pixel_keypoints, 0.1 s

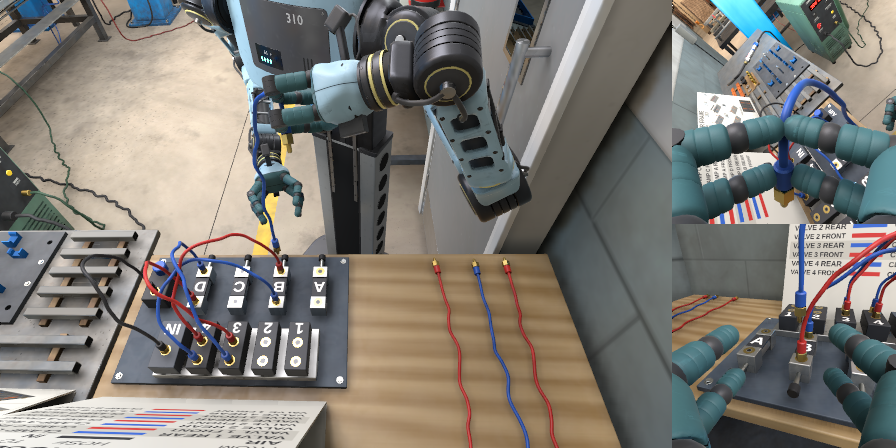R -125 -31 849, 24 75 -61, -97 22 -11, 61, tips 18 -39 131, 19 39 131, -19 39 131, -19 -38 131. L -81 -138 493, -87 12 47, 45 -16 88, 0, tips 19 7 108, 19 -7 107, -19 -11 108, -19 12 108. Base. Camera 1591, -6 -64 -77

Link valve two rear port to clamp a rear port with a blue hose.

R435423500460472500427483500t500500500i500500500m500500500r500500500 L519297501440338501431336502t500493494i500510492m500511492r500489492 B500500500
